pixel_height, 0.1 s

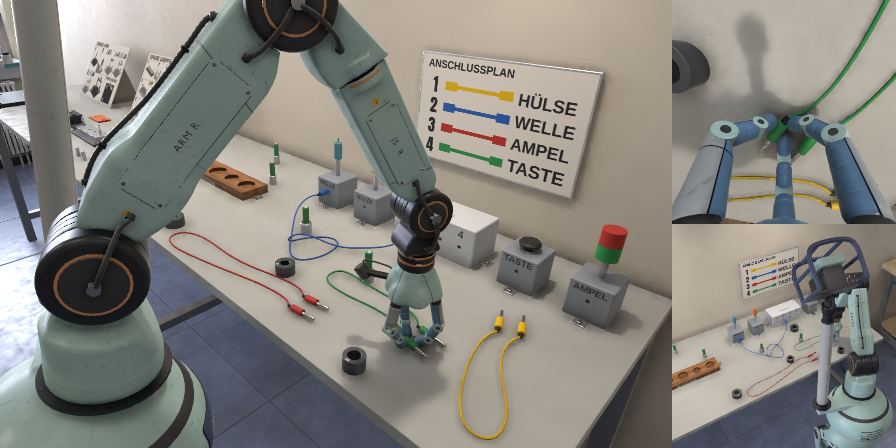R 130 560 655, 0 100 0, 79 0 61, 16, tips 0 -18 146, 11 7 146, -15 9 146. Base. Camera 574, 0 46 89, 100 0 0

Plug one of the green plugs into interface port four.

R407338009500500501489t500525485i471483475m531482476 B500500500
